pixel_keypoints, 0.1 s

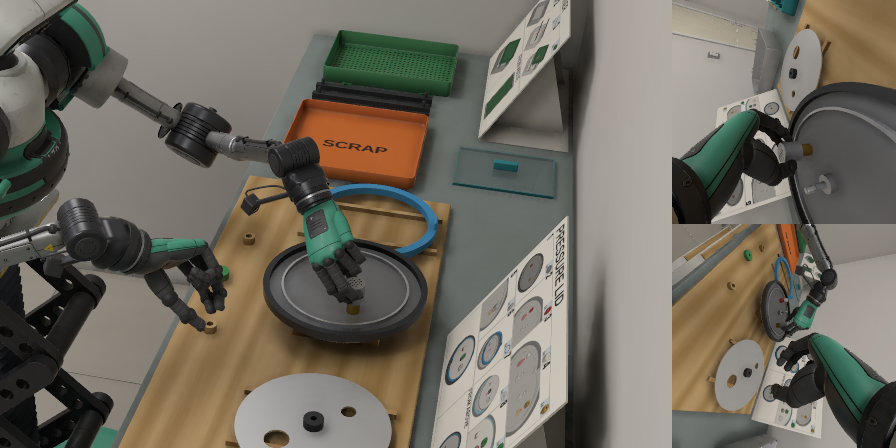R -176 118 1504, 54 81 23, 38 -49 79, 27, tips 15 25 125, 24 68 125, 6 68 125, -10 40 66, -22 39 60. L 25 98 1743, 56 71 43, 5 -55 84, 25, tips 15 -25 124, 25 -65 126, 6 -66 125, -10 -43 56, -22 -42 51. Base. Camera 1149, 6 -84 -55

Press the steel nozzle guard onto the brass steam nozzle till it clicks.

R318523500362643501376616499t500500500m500500500r500500500l501500500 L472516502516588498514605505t502476492i498513496m499511496r500500500l501500500
